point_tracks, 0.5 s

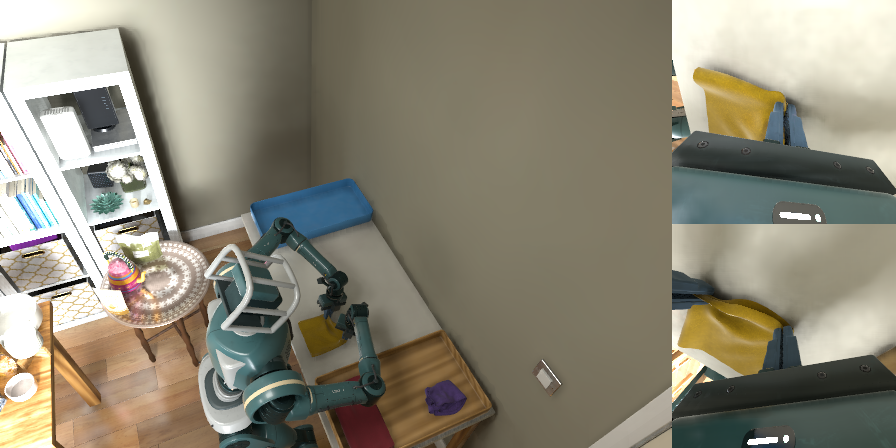R 39 447 1856, -21 60 77, 93 37 -4, 2. L -36 380 1932, -21 77 61, 86 -14 49, 5. Base. Camera 2451, 4 -68 -73
0: (351.8, 322.1, 1.763)
1: (342.1, 334.1, 1.856)
2: (347.2, 336.2, 1.855)
10: (332.5, 295.0, 1.859)
11: (329.0, 313.8, 1.938)
12: (323.8, 315.2, 1.926)
base: (0.000, 0.000, 0.000)

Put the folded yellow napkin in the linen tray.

0: (351.5, 320.6, 1.757)
1: (342.5, 333.1, 1.850)
2: (347.5, 335.1, 1.849)
10: (332.4, 295.3, 1.860)
11: (328.9, 313.9, 1.939)
12: (323.8, 315.3, 1.928)
